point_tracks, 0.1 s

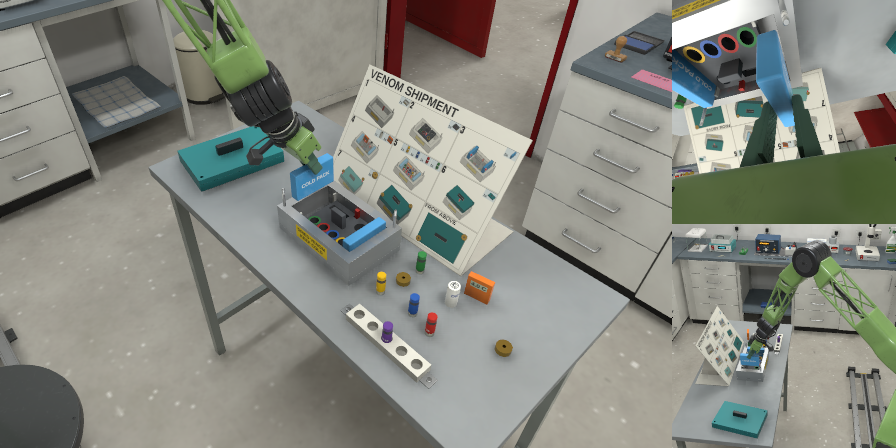R -47 -118 1104, 35 44 83, -66 -51 55, 21. Base. Camera 818, -1 -73 -68
0: (288.4, 133.7, 1.005)
1: (319.1, 171.3, 1.093)
2: (306.5, 162.5, 1.116)
base: (0.000, 0.000, 0.000)

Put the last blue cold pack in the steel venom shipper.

0: (289.0, 138.4, 1.011)
1: (315.9, 173.4, 1.105)
2: (309.6, 169.0, 1.116)
